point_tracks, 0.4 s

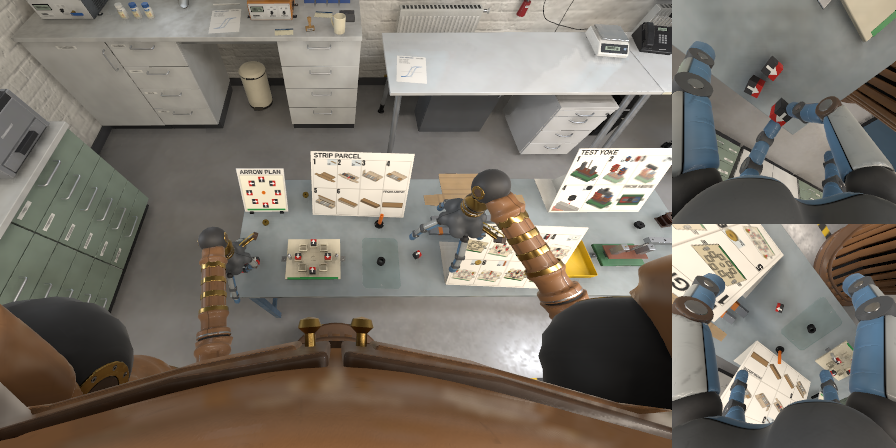R 363 40 886, 0 45 89, -100 0 0, 195, tips 0 -110 179, 109 0 179, 0 109 179, -109 0 179. L -367 175 1060, 0 45 89, 100 1 0, 18, tips 0 18 178, 120 0 176, 0 -19 178, -122 0 175. Base. Head 0 63. Camera 1106, 0 -45 -89
0: (460.8, 218.0, 0.779)
1: (478.3, 235.2, 0.886)
2: (412.8, 235.2, 0.886)
3: (0.000, -0.110, 0.179)
4: (0.109, 0.000, 0.179)
5: (0.000, 0.109, 0.179)
6: (-0.109, 0.000, 0.179)
10: (231.1, 257.3, 0.953)
11: (246.4, 267.6, 1.060)
12: (236.7, 267.5, 1.060)
13: (0.000, 0.018, 0.178)
14: (0.120, 0.000, 0.176)
15: (0.000, -0.019, 0.178)
16: (-0.122, 0.000, 0.175)
base: (0.000, 0.000, 0.000)
head: (-0.001, 1.100)

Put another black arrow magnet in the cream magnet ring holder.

0: (460.8, 218.1, 0.779)
1: (478.4, 235.2, 0.886)
2: (412.8, 235.2, 0.886)
10: (243.5, 248.1, 0.938)
11: (255.9, 259.5, 1.045)
12: (249.8, 259.5, 1.045)
13: (0.000, -0.008, 0.159)
15: (0.000, 0.019, 0.149)
16: (-0.116, 0.000, 0.177)
base: (0.000, 0.000, -0.001)
